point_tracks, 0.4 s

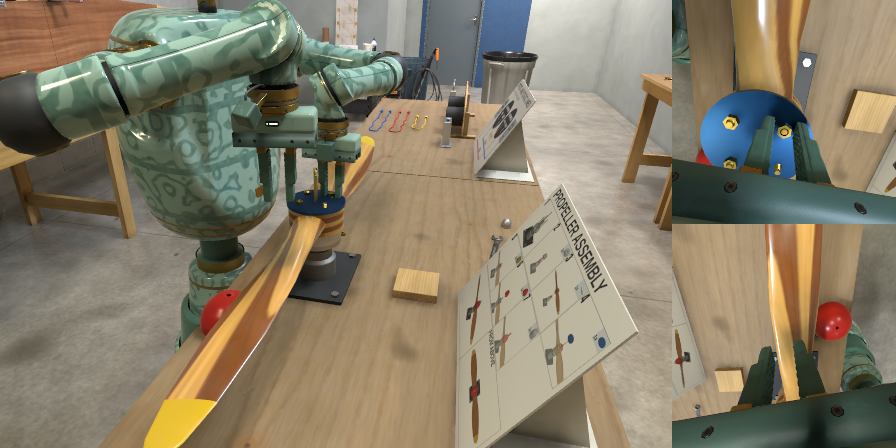R -82 -46 691, 0 90 44, -100 -3 5, 21. L -10 -70 993, 0 90 44, 95 15 -29, 21. Base. Camera 1433, 0 -90 -44
0: (273.7, 108.4, 0.639)
1: (292.4, 191.5, 0.690)
2: (264.3, 190.9, 0.692)
10: (330.4, 133.2, 0.940)
11: (339.7, 190.8, 0.987)
12: (321.2, 188.3, 0.999)
base: (0.000, 0.000, 0.000)

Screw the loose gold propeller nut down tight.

0: (273.6, 108.4, 0.639)
1: (292.2, 191.5, 0.690)
2: (264.2, 190.9, 0.692)
10: (330.5, 132.9, 0.940)
11: (340.0, 190.2, 0.988)
12: (321.2, 188.1, 0.998)
